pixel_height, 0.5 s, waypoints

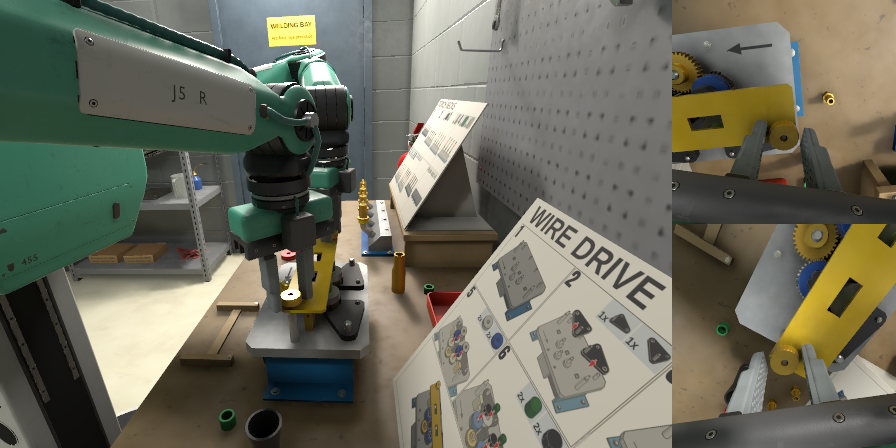R -66 232 371, 0 100 0, 80 0 60, 33. L -18 232 577, 0 100 0, 36 0 93, 33. Base. Camera 379, -1 36 93, 100 4 0

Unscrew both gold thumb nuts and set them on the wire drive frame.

R289293147500639500500 L330230147500639500500 B500500500
